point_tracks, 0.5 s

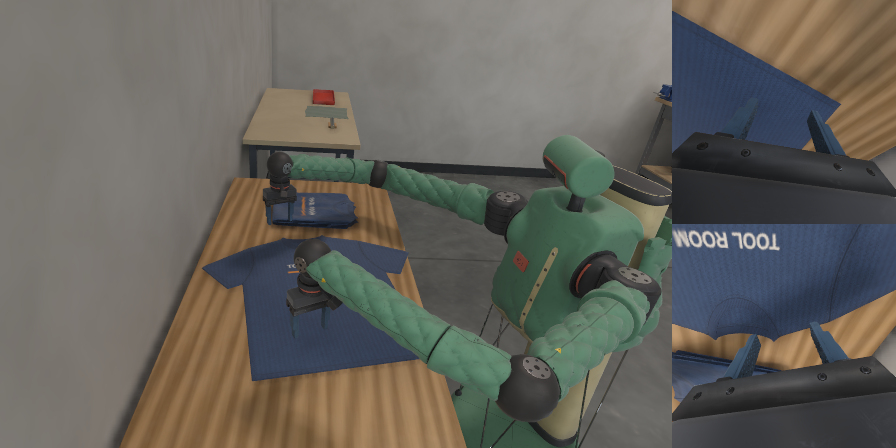R -202 -18 1652, -6 88 48, -88 18 -44, 70. L -65 260 1148, -6 88 48, -88 18 -44, 70. Base. Camera 910, 6 -88 -47
0: (278.8, 187.6, 1.595)
1: (290.3, 215.9, 1.671)
2: (266.9, 220.3, 1.632)
10: (310.7, 288.1, 1.091)
11: (292.5, 332.0, 1.128)
12: (325.1, 322.0, 1.168)
base: (0.000, 0.000, 0.000)

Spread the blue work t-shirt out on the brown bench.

0: (270.3, 189.3, 1.610)
1: (282.8, 218.6, 1.678)
2: (258.0, 220.3, 1.655)
10: (298.7, 293.5, 1.095)
11: (279.4, 334.4, 1.140)
12: (314.8, 329.9, 1.163)
